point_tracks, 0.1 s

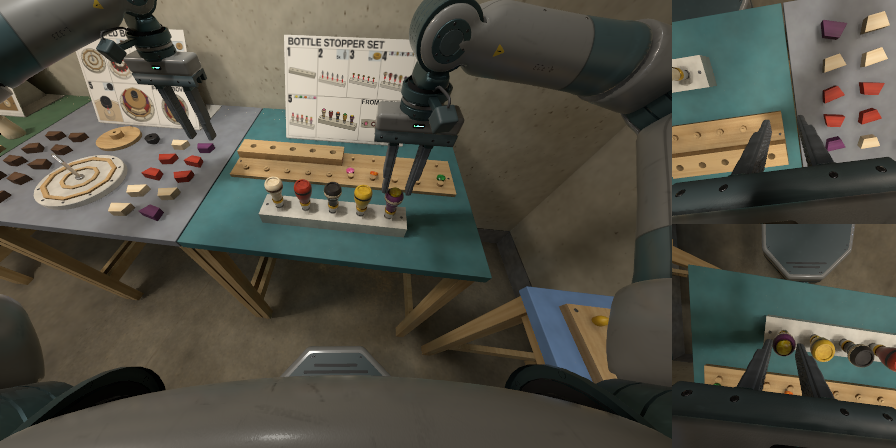R 131 -80 481, 0 60 80, -99 -10 8, 38. L -342 -230 567, 0 59 80, -99 -10 7, 42. Base. Camera 471, 0 -59 -80
0: (411.2, 135.0, 0.385)
1: (409.9, 187.1, 0.479)
2: (382.4, 184.8, 0.483)
10: (172.1, 79.5, 0.470)
11: (188.3, 131.3, 0.569)
12: (211.5, 133.0, 0.564)
base: (0.000, 0.000, 0.000)

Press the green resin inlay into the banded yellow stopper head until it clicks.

0: (419.9, 124.1, 0.381)
1: (416.9, 178.9, 0.475)
2: (389.1, 176.6, 0.479)
10: (172.0, 79.5, 0.470)
11: (188.2, 131.2, 0.569)
12: (211.5, 133.0, 0.564)
